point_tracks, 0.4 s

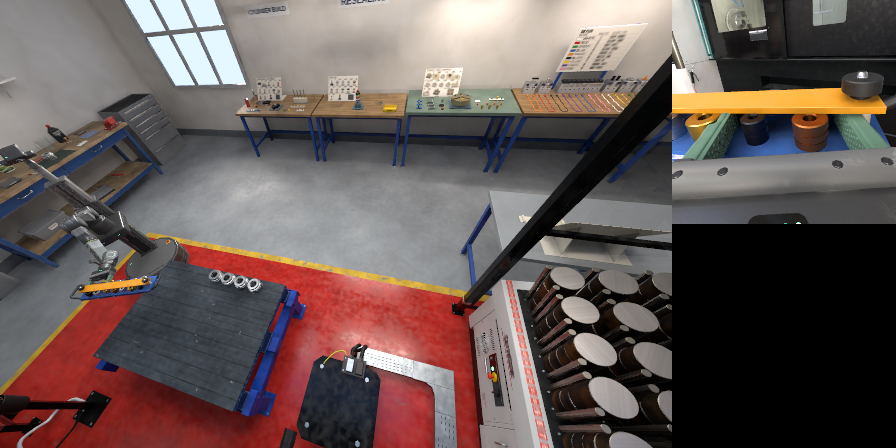R -1422 378 1336, 31 69 -65, -94 32 -12, 97. Base. Camera 1317, -11 -63 -77
0: (103.9, 269.7, 1.414)
1: (107.1, 282.9, 1.343)
2: (86.2, 289.8, 1.330)
base: (0.000, 0.000, 0.000)

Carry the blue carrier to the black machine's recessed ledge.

0: (102.8, 269.2, 1.407)
1: (103.4, 281.0, 1.323)
2: (84.4, 289.5, 1.322)
base: (0.007, -0.011, 0.000)
